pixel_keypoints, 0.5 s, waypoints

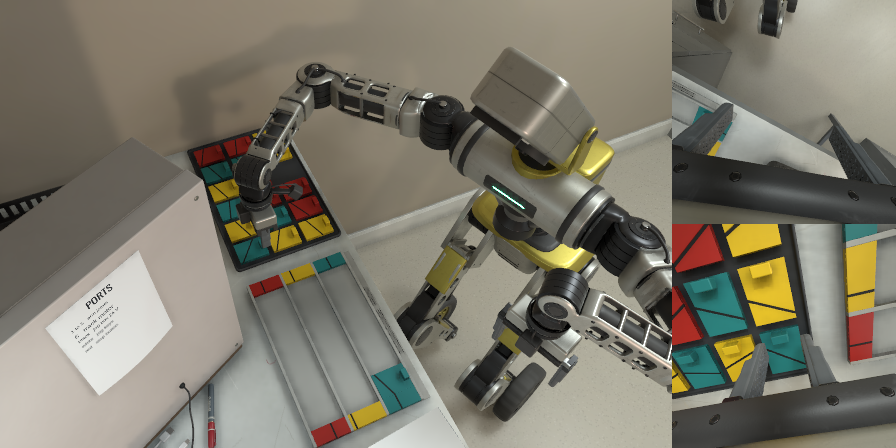R -168 24 1382, -1 61 79, 41 72 -56, 38. L 332 230 1060, -1 61 79, 69 58 -43, 110. Base. Camera 1176, 1 -61 -80

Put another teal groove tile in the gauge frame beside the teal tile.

R420464506421501505429528505 L707645500 B500500500
